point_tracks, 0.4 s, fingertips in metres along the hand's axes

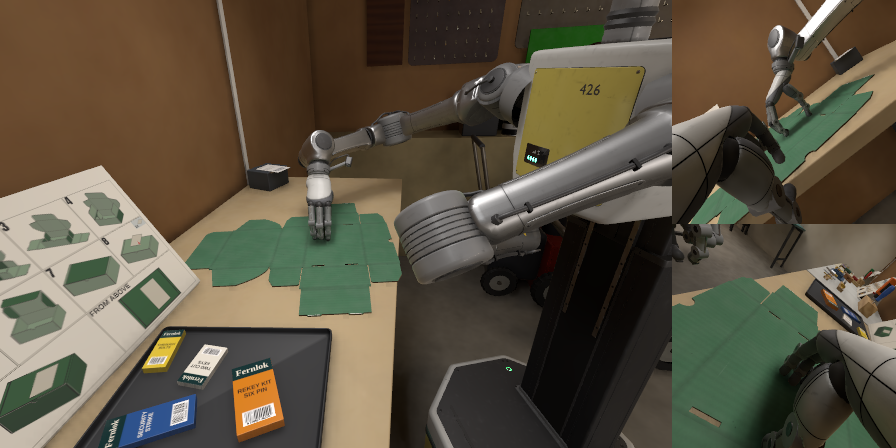R -28 13 899, 4 91 41, -3 41 -91, 69, tips 11 7 134, 24 95 136, 6 89 135, -11 95 131. L 189 39 799, -45 72 53, 83 55 -5, 15, tips 16 -29 123, 18 -73 123, 6 -47 80, -11 -43 72. Camera 1263, -4 -90 -43
0: (322.5, 186.1, 0.850)
1: (325.6, 221.0, 0.940)
2: (323.8, 234.6, 0.859)
3 thumb: (0.011, 0.007, 0.134)
4 index: (0.024, 0.095, 0.136)
5 middle: (0.006, 0.089, 0.135)
6 ring: (-0.011, 0.095, 0.131)
10: (442.1, 202.3, 0.735)
11: (417.8, 242.9, 0.798)
12: (405.8, 235.1, 0.800)
13 thumb: (0.016, -0.029, 0.123)
14 index: (0.018, -0.073, 0.123)
15 middle: (0.006, -0.047, 0.080)
16 ring: (-0.011, -0.043, 0.072)

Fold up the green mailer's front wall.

0: (327.8, 188.0, 0.853)
1: (330.4, 222.0, 0.945)
2: (330.1, 236.2, 0.864)
3 thumb: (0.012, 0.007, 0.134)
4 index: (0.025, 0.094, 0.135)
5 middle: (0.007, 0.093, 0.136)
10: (442.0, 202.3, 0.735)
11: (417.6, 243.0, 0.798)
12: (405.8, 235.2, 0.800)
13 thumb: (0.016, -0.028, 0.123)
15 middle: (0.006, -0.047, 0.081)
